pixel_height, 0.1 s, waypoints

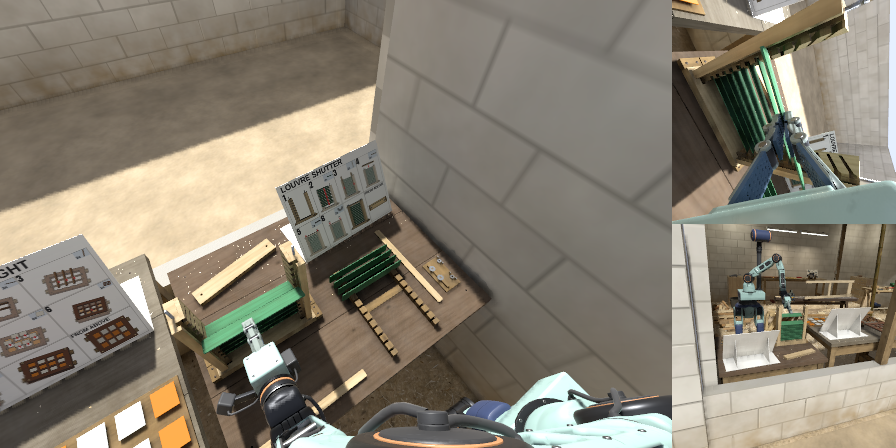R -177 664 215, -47 50 72, -27 -87 42, 4. Base. Camera 948, 1 79 61, 100 -1 0

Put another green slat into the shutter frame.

R250327283499500500496 B500500500
